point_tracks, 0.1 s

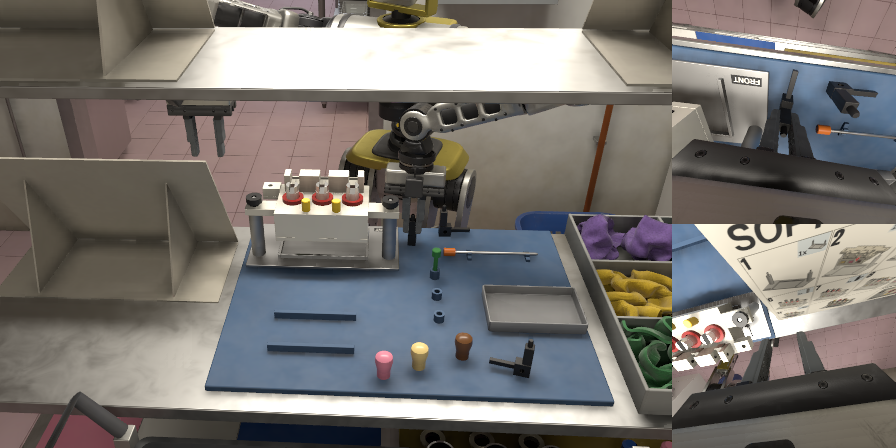R -231 -136 1191, 2 84 54, -100 -2 7, 36. L 149 4 1286, -1 91 41, 98 8 -15, 13. Base. Camera 1637, -2 -84 -54
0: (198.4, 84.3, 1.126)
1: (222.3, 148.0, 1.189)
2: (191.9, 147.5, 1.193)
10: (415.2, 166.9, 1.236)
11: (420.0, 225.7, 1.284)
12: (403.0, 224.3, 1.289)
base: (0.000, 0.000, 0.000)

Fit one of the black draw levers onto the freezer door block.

10: (415.6, 163.1, 1.233)
11: (417.0, 221.9, 1.281)
12: (406.7, 221.1, 1.285)
